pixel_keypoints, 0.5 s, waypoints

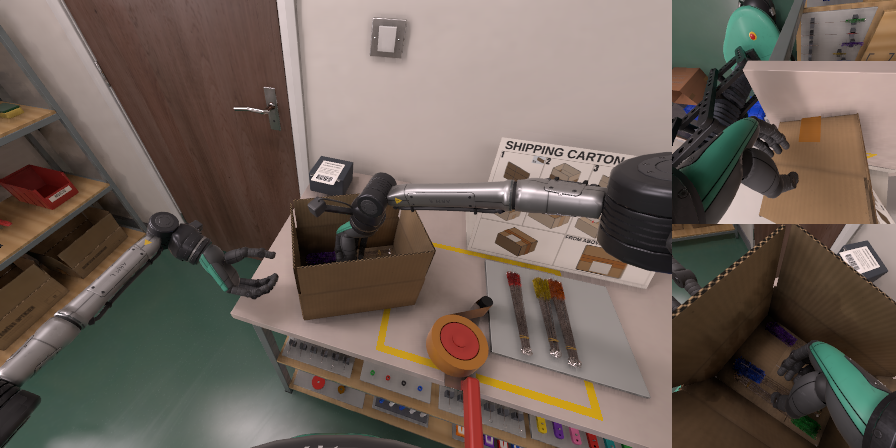R 21 102 630, -6 95 31, -23 -31 92, 26, tips 15 27 125, 21 67 125, 4 68 126, -13 68 122, -27 69 109. L -143 94 607, 99 -10 13, -6 -97 -23, 36, tips 15 -21 124, 21 -72 125, 4 -72 125, -12 -73 122, -28 -74 109. Base. Head 0 45. Camera 1432, 0 -69 -72

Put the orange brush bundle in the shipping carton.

R523397292518500306514490309t500500500i500500500m500501500r500500500l500501500 L377572500433547501436578498t500500500i500500500m500500500r500500500l500500500
